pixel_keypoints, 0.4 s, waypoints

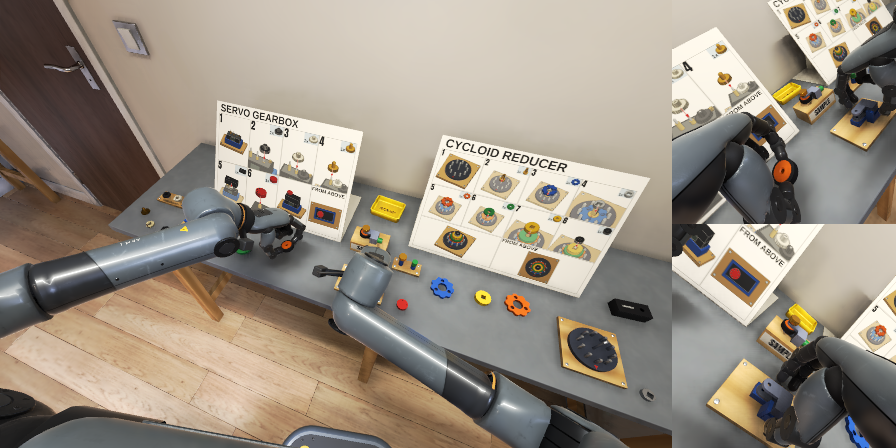R 71 129 707, -1 63 78, 35 -73 59, 44, tips 16 16 123, 26 77 125, 6 77 125, -13 40 66. L -117 54 705, 19 70 69, -65 62 -44, 13, tips 17 -25 108, 26 -65 108, 6 -45 63, -14 -43 57. Base. Camera 671, 0 -64 -77

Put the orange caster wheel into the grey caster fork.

R535528472525591471534554479t500500500i500500500m500501500r500500500 L438479498452537503458530495t502493498i499507497m500500500r500500500 B500500500
